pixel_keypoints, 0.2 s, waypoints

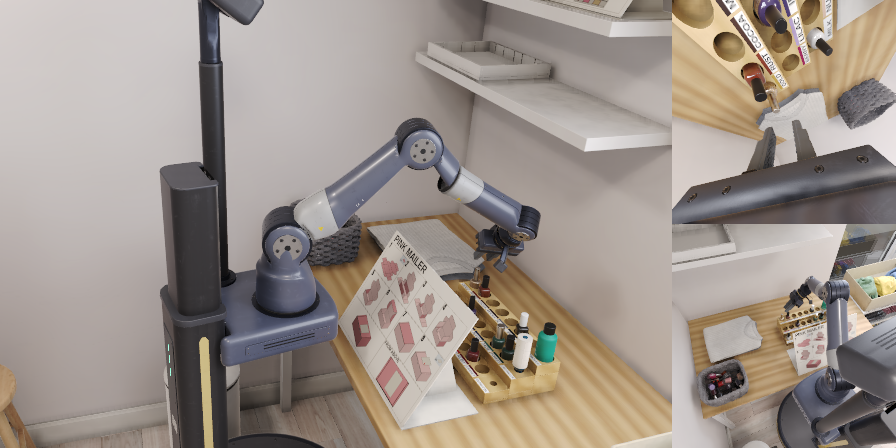R 394 84 1793, -23 38 89, -97 -12 -20, 26. Base. Camera 1034, 4 -90 -44

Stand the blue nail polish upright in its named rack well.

R642484559623522547609511547 B500500500
